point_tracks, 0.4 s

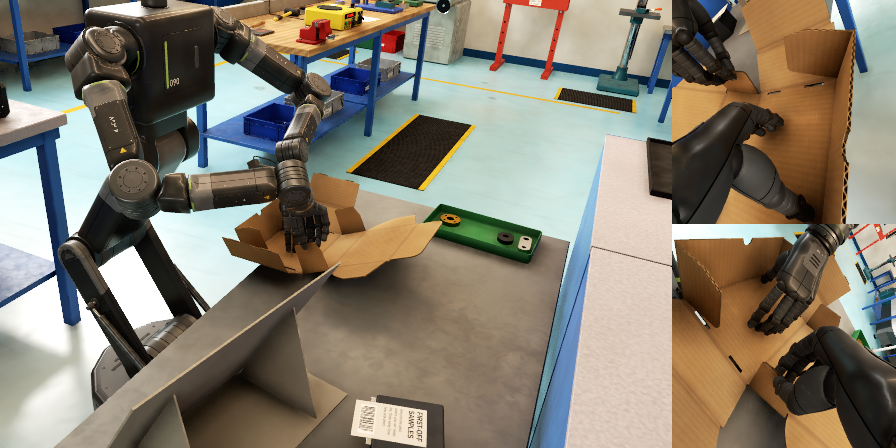R -70 49 1405, 11 91 41, 12 -42 90, 0, tips 18 46 120, 21 59 125, 5 55 123, -12 54 122, -28 57 109. L -123 35 1570, -7 90 42, -18 -43 89, 96, tips 15 13 123, 21 -106 124, 5 -106 125, -13 -107 121, -28 -103 103. Base. Camera 776, 8 -88 -46
0: (298.0, 196.3, 1.356)
1: (304.1, 246.2, 1.396)
2: (305.5, 242.4, 1.414)
3: (0.018, 0.046, 0.120)
4: (0.021, 0.059, 0.125)
5: (0.005, 0.055, 0.123)
6: (-0.012, 0.054, 0.122)
7: (-0.028, 0.057, 0.109)
10: (289.0, 193.5, 1.519)
11: (284.9, 226.6, 1.621)
12: (290.0, 246.8, 1.518)
13: (0.015, 0.013, 0.123)
14: (0.021, -0.106, 0.124)
15: (0.005, -0.106, 0.125)
16: (-0.013, -0.107, 0.121)
17: (-0.028, -0.103, 0.103)
base: (0.000, 0.000, 0.000)

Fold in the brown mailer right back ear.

0: (296.9, 196.2, 1.358)
1: (302.5, 246.1, 1.398)
2: (303.9, 242.2, 1.416)
3: (0.016, 0.062, 0.112)
4: (0.020, 0.042, 0.118)
5: (0.005, 0.053, 0.122)
7: (-0.028, 0.056, 0.109)
10: (289.1, 198.1, 1.526)
11: (285.0, 231.1, 1.626)
12: (289.9, 250.5, 1.529)
13: (0.016, 0.003, 0.126)
15: (0.003, -0.110, 0.125)
16: (-0.013, -0.106, 0.121)
17: (-0.028, -0.105, 0.102)
